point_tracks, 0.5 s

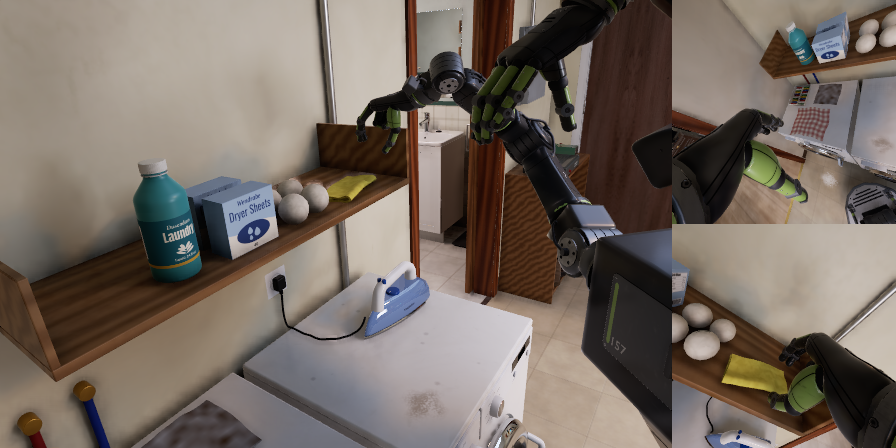R 88 -189 1059, -24 83 50, -76 -49 44, 50, tips 15 14 124, 23 79 125, 6 79 125, -10 40 66, -21 39 60. L 237 -122 578, 8 92 38, 99 -12 8, 96, tips 15 12 123, 21 -106 124, 4 -106 125, -13 -107 122, -28 -104 102. Camera 1644, -8 -92 -38
0: (389.0, 90.2, 0.999)
1: (385.5, 147.3, 1.044)
2: (361.4, 134.8, 1.074)
3: (0.015, 0.014, 0.124)
4: (0.023, 0.079, 0.125)
5: (0.006, 0.079, 0.125)
6: (-0.010, 0.040, 0.066)
7: (-0.021, 0.039, 0.060)
10: (531.1, 22.3, 0.533)
11: (567.1, 121.4, 0.583)
12: (478.8, 130.9, 0.573)
13: (0.015, 0.012, 0.123)
14: (0.021, -0.106, 0.124)
15: (0.004, -0.106, 0.125)
16: (-0.013, -0.107, 0.122)
17: (-0.028, -0.104, 0.102)

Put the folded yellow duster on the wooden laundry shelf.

done
